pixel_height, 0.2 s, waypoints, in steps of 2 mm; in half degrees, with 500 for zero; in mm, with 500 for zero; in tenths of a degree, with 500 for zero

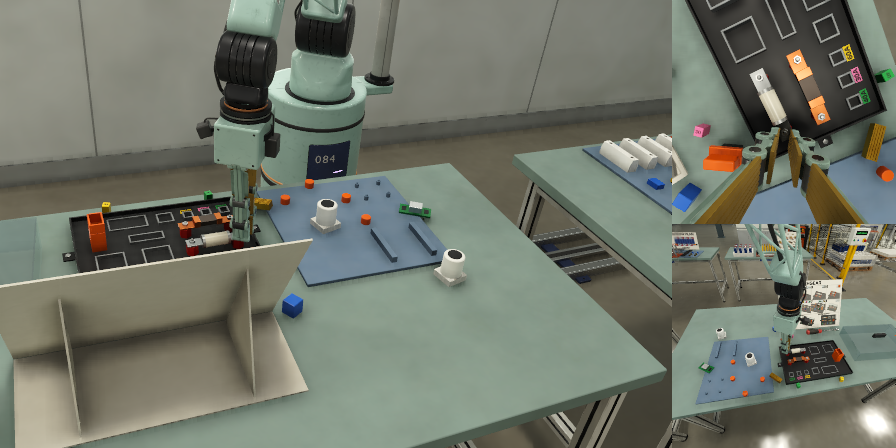R -107 761 1094, 0 100 0, 17 0 99, 16. Base. Camera 1617, 5 56 83, 100 -10 0

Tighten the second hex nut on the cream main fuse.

R242225428500501500509 B500500500
